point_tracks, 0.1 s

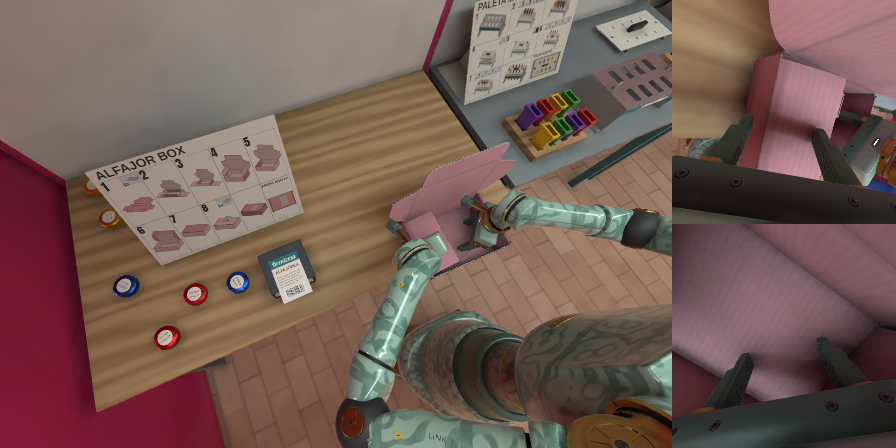R 378 32 880, -16 31 94, 35 -87 35, 76. L 227 56 781, 33 -9 94, 81 -48 -33, 69. Base. Camera 1636, 3 -36 -93
0: (490.8, 221.2, 0.768)
1: (460.9, 248.7, 0.864)
2: (467.5, 219.9, 0.897)
10: (419.0, 253.0, 0.668)
11: (438.3, 236.5, 0.766)
12: (407.1, 252.4, 0.796)
base: (0.000, 0.000, 0.000)

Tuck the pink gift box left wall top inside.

0: (489.7, 222.9, 0.775)
1: (460.3, 250.2, 0.871)
2: (466.9, 221.3, 0.904)
10: (429.4, 252.8, 0.676)
11: (439.2, 237.5, 0.785)
12: (409.3, 251.8, 0.802)
